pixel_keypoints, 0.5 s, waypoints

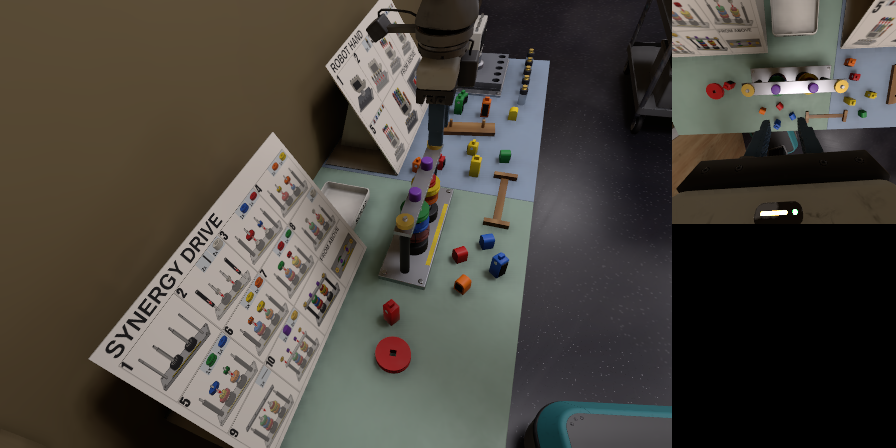R 155 -144 596, 14 67 73, 33 -73 60, 38. Camera 638, -12 -67 -73

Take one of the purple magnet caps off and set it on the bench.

R579332618573443605582410599
